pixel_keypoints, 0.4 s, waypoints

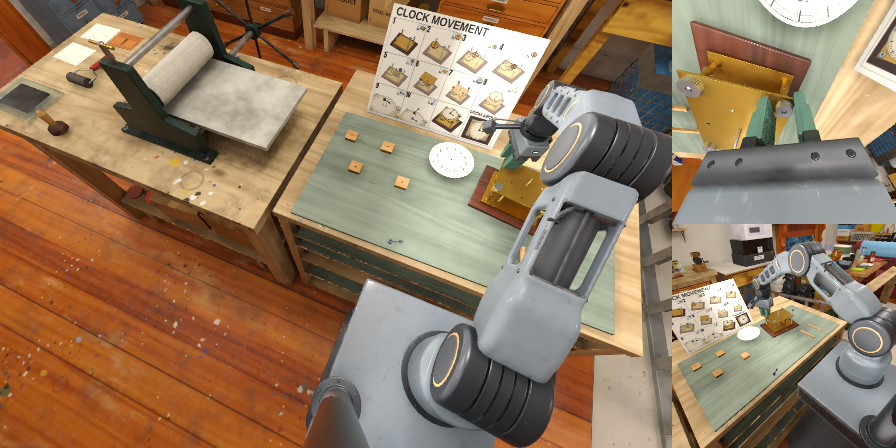R 468 -174 781, 0 44 90, 6 -90 44, 26. Base. Camera 729, 0 -44 -90

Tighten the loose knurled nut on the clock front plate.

R700353500680408505665396495 B500500500
